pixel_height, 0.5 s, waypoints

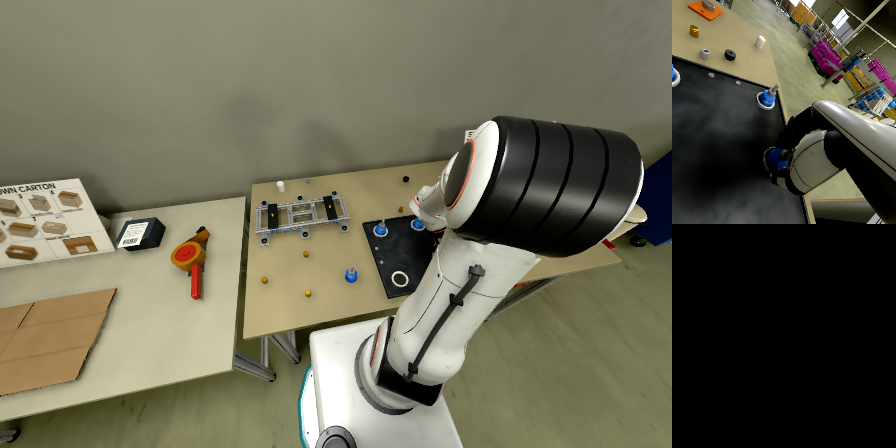R 376 683 369, -1 100 -4, 92 -1 -39, 34, tips 21 36 176, 34 92 178, 9 91 178, -14 61 79, -31 60 72. Base. Camera 725, 0 78 63, 100 0 0

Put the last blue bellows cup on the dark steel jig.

R451258098500500500522t500492500i499513500m500514500r500496509l501496510 B500500500
